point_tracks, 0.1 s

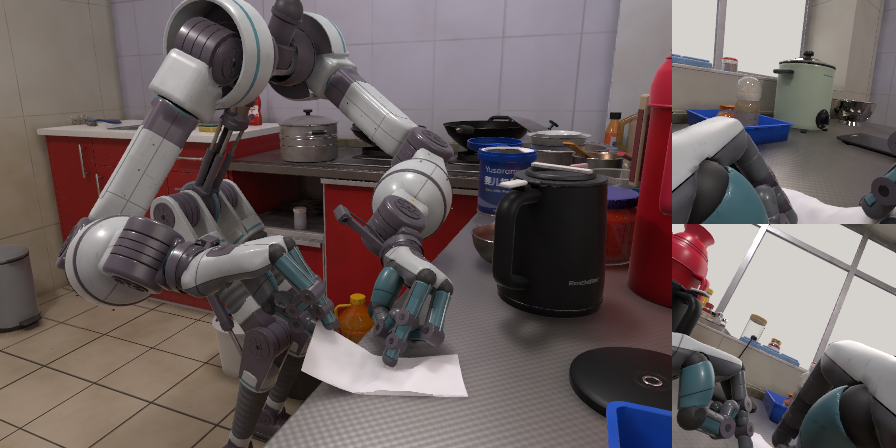R -20 119 635, 71 70 -2, 57 -59 -57, 0, tips 21 45 153, 25 66 155, 9 55 93. L 70 159 641, -34 83 -44, -59 17 78, 0, tips 29 -55 100, 26 -61 154, 8 -54 93. Camera 1141, -2 -96 -27
0: (249.0, 251.6, 0.637)
1: (314.4, 324.4, 0.640)
2: (323.4, 316.5, 0.629)
3: (0.021, 0.045, 0.153)
4: (0.025, 0.066, 0.155)
5: (0.009, 0.055, 0.093)
10: (418.3, 267.7, 0.694)
11: (386.5, 351.9, 0.649)
12: (397.5, 352.2, 0.633)
13: (0.029, -0.055, 0.100)
14: (0.026, -0.061, 0.154)
15: (0.008, -0.054, 0.093)

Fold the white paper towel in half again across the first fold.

0: (270.1, 229.4, 0.620)
1: (323.4, 312.9, 0.633)
2: (334.8, 306.8, 0.621)
3: (0.022, 0.050, 0.153)
4: (0.026, 0.062, 0.154)
10: (418.4, 267.7, 0.694)
11: (386.5, 351.9, 0.649)
12: (397.6, 352.2, 0.633)
14: (0.026, -0.059, 0.154)
